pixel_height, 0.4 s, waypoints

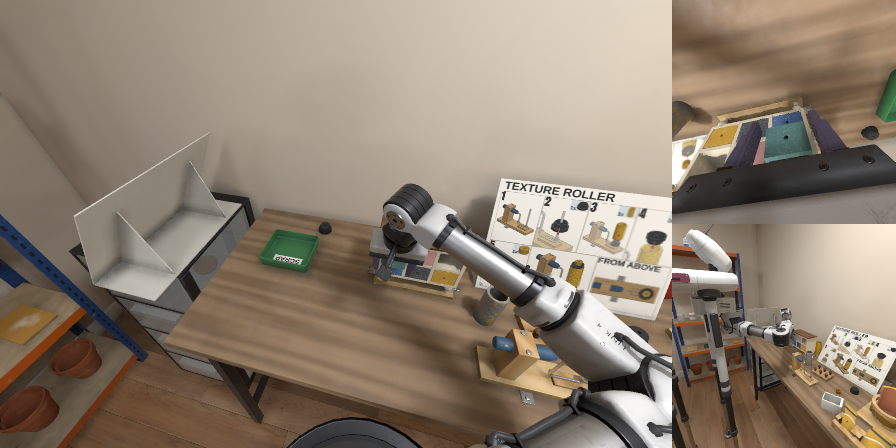R 135 485 410, 6 97 24, -97 0 25, 65. Base. Camera 616, 0 65 76, 100 0 0

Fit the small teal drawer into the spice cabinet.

R392266131501500500473 B500500500
